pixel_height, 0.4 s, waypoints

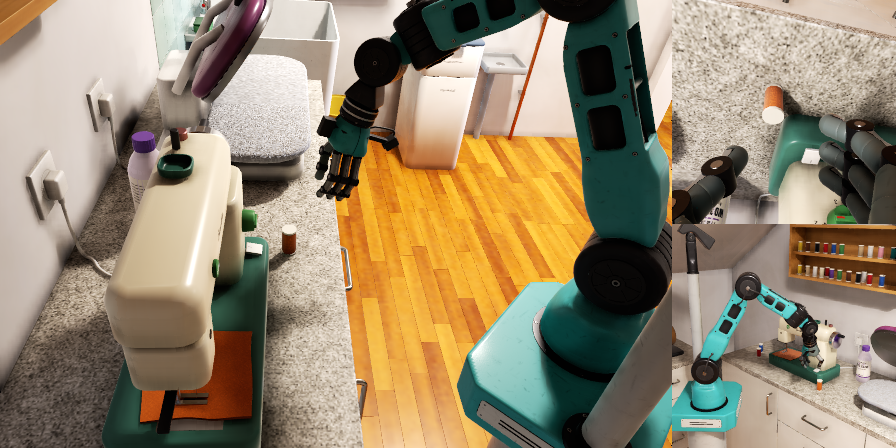R 17 500 771, -33 94 -11, 33 0 -94, 45, tips 0 -31 122, 19 29 123, 0 29 123, -19 29 123. Camera 660, 4 61 79, 100 -7 0

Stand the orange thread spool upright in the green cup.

R312204101498495503501t500499500i500500500m500500500r500500500
